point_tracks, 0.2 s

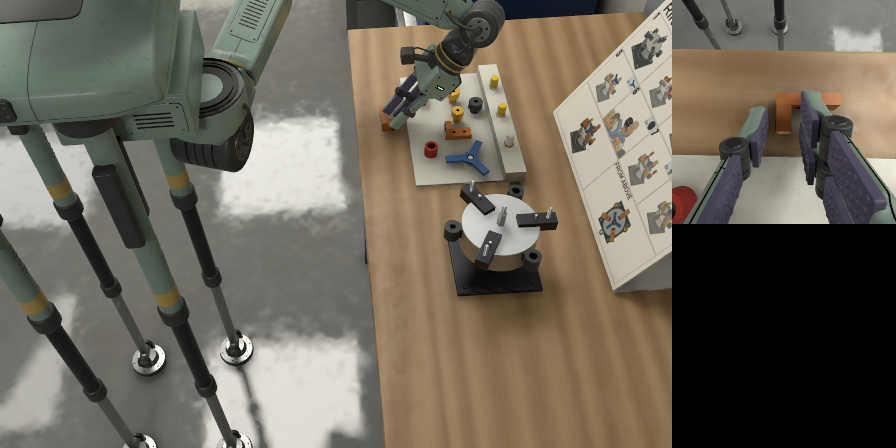R 119 -212 1390, -54 54 64, -6 -79 61, 24. Base. Camera 1009, -4 -61 -79
0: (435.4, 71.8, 1.313)
1: (397.7, 121.8, 1.377)
2: (395.2, 105.9, 1.404)
base: (0.000, 0.000, 0.000)

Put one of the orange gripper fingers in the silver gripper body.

0: (434.5, 72.3, 1.315)
1: (397.0, 122.3, 1.378)
2: (394.4, 106.4, 1.405)
